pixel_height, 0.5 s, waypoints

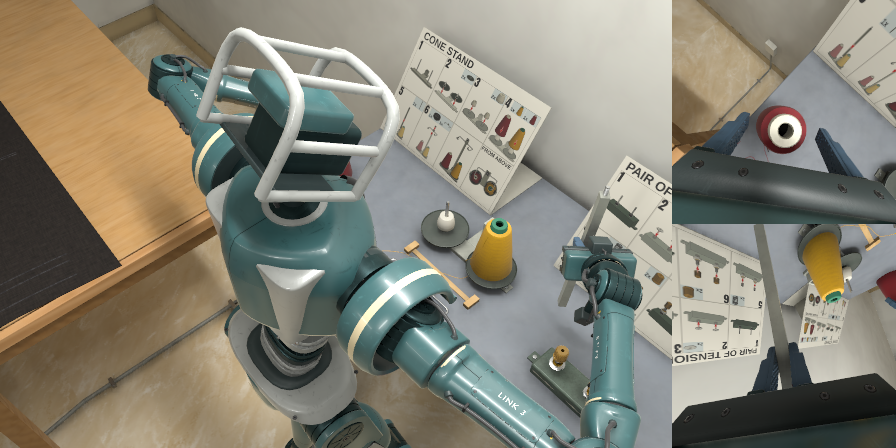R 395 977 715, 10 54 84, -99 0 12, 16. L -80 1143 1186, 20 89 42, 92 -2 -39, 92. Base. Camera 1271, -5 78 63, 100 6 0

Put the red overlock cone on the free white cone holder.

R584243294500500500491 L332142124500500500460 B500500500
